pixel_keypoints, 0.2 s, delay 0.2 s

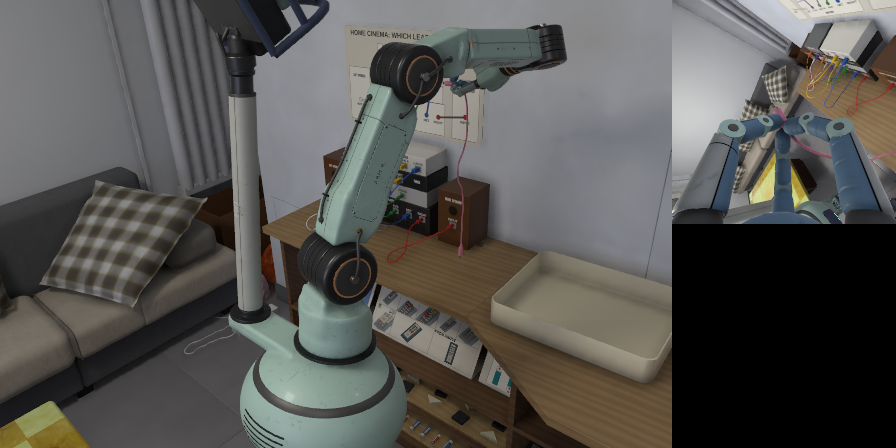R 290 -339 1368, -55 8 83, 32 94 12, 3, tips 0 -11 145, 8 4 137, -9 3 137. Base. Camera 923, -7 -89 -45

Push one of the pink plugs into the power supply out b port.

R657266500617284500620294500t500505497i489496492m511496492 B500507500
